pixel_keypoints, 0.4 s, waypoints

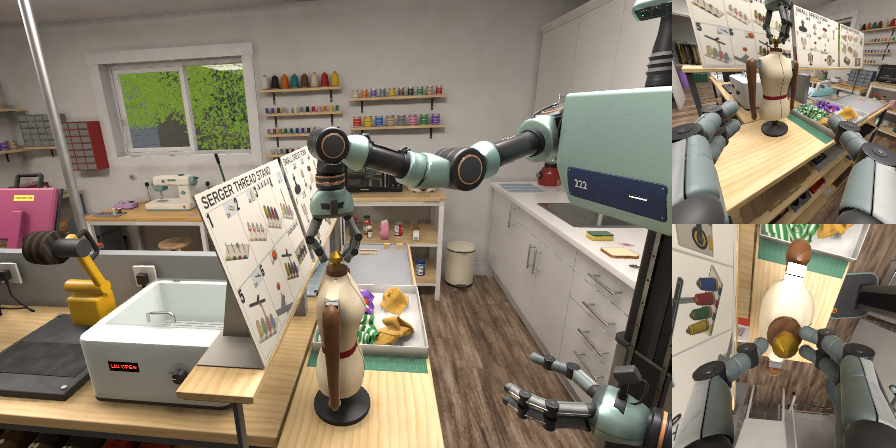R -2 66 785, 6 95 30, 99 -10 10, 34, tips 0 -26 146, 12 25 147, -12 25 146. L 310 247 584, -72 -17 67, 69 -23 68, 99, tips 0 59 146, 12 -58 147, -12 -58 147. Base. Camera 692, -4 -96 -29

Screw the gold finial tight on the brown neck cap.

R496465498493546499505544496t500511498i500491499m500492499 L782786500701700500677758500t500500500i500500500m500501500 B500500500
